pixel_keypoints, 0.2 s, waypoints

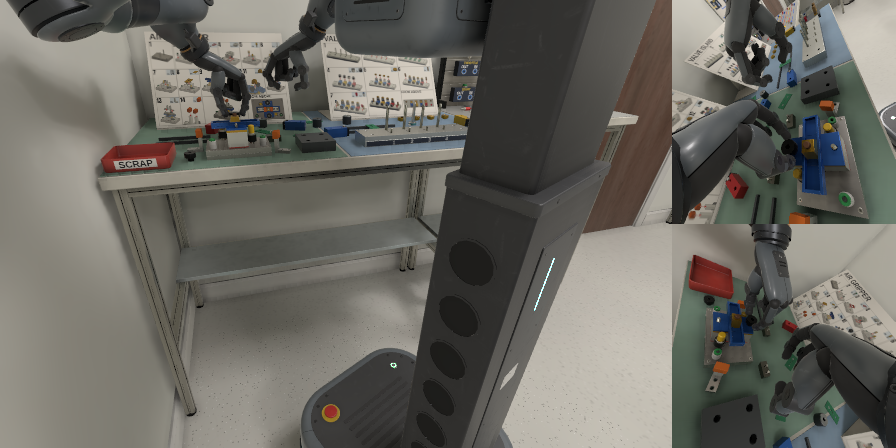R -120 -338 860, -2 88 48, -92 -21 34, 21, tips 17 21 108, 26 72 109, 6 44 75, -13 40 67. L -255 -279 837, -1 88 47, -72 32 -62, 11, tips 15 -30 124, 26 -70 125, 6 -45 64, -13 -42 57. Base. Camera 1104, 1 -88 -48

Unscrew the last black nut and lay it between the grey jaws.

R449218501458300502446298499t500501500i500500500m500500500r500500500 L389247501388329507405328496t500502500i500499500m500500500r500501501 B500500500
